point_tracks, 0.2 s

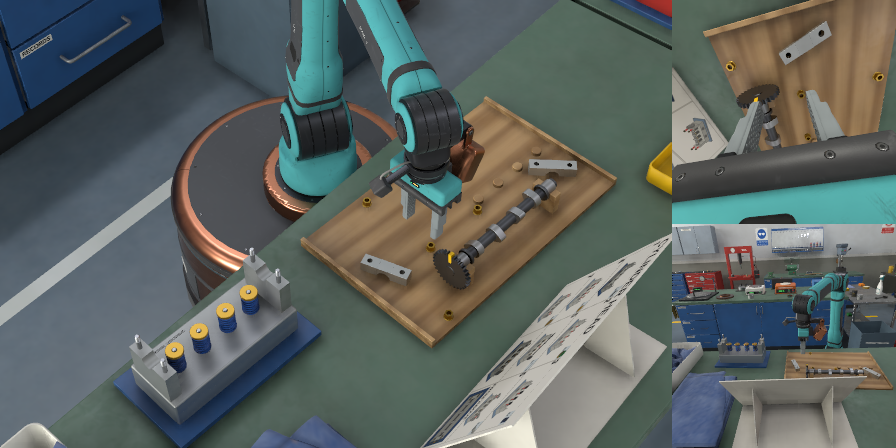R 140 -6 1803, 2 64 77, -70 -54 47, 50. Camera 1533, -2 -64 -77
0: (425.0, 168.8, 1.711)
1: (437.9, 231.1, 1.786)
2: (405.9, 207.9, 1.819)

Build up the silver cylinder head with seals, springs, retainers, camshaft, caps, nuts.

0: (469.1, 161.3, 1.739)
1: (480.6, 222.8, 1.815)
2: (448.3, 200.3, 1.847)
